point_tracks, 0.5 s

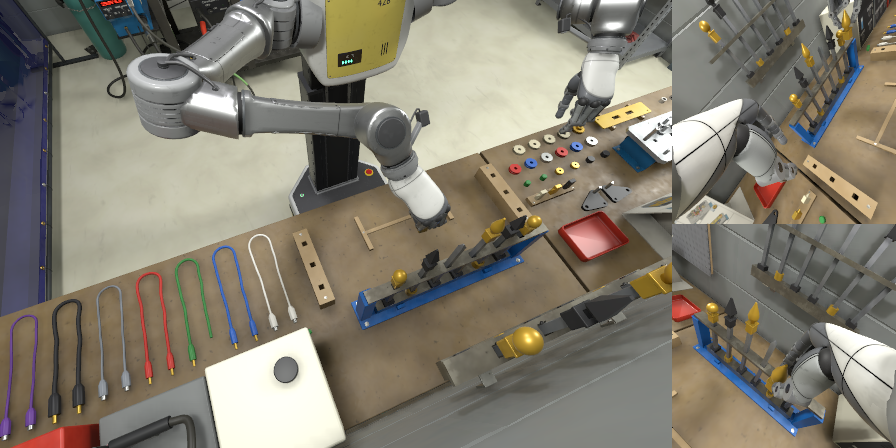R 186 -15 690, 17 35 92, 58 72 -38, 10, tips 16 32 134, 17 68 135, 7 48 68, -11 46 61. L 537 -245 787, 0 48 88, 10 -88 47, 20, tips 14 -25 134, 17 -76 135, 7 -47 80, -11 -43 71. Base. Camera 1727, 0 -47 -88
0: (429.8, 189.9, 0.580)
1: (419.5, 210.6, 0.696)
2: (429.2, 220.7, 0.684)
3: (0.016, 0.032, 0.134)
4: (0.017, 0.068, 0.135)
5: (0.007, 0.048, 0.068)
6: (-0.011, 0.046, 0.061)
10: (596.5, 76.0, 0.681)
11: (559.6, 113.7, 0.796)
12: (563.3, 125.9, 0.777)
13: (0.014, -0.025, 0.134)
14: (0.017, -0.076, 0.135)
15: (0.007, -0.047, 0.080)
16: (-0.011, -0.043, 0.071)
base: (0.000, 0.000, 0.000)

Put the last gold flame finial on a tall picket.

0: (483.5, 199.1, 0.527)
1: (463.2, 221.2, 0.642)
2: (471.8, 227.8, 0.635)
3: (0.016, 0.043, 0.131)
4: (0.018, 0.057, 0.132)
6: (-0.011, 0.046, 0.060)
10: (596.8, 76.1, 0.682)
11: (559.8, 113.9, 0.796)
12: (563.4, 125.9, 0.778)
13: (0.015, -0.026, 0.134)
14: (0.017, -0.075, 0.135)
15: (0.007, -0.047, 0.081)
